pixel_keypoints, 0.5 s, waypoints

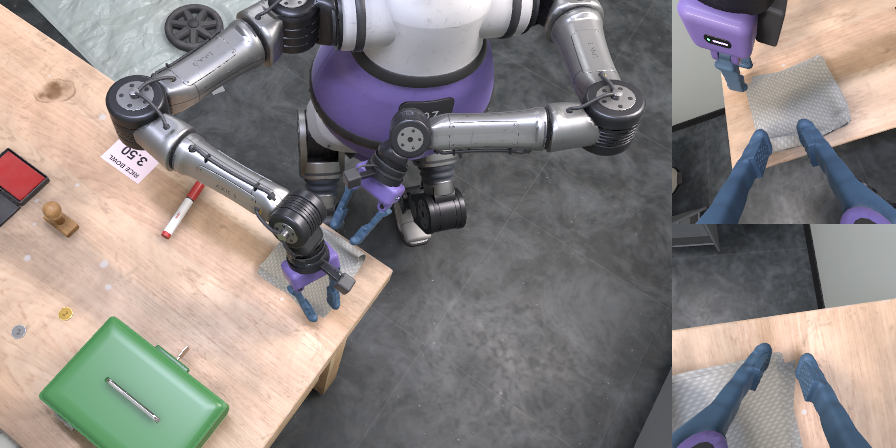R -25 143 1110, 16 72 67, -85 44 -28, 29. L 22 9 1141, -48 76 43, -76 -61 24, 30. Camera 1108, 6 -43 -90

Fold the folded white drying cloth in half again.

R474554521495618516470631520 L545427500
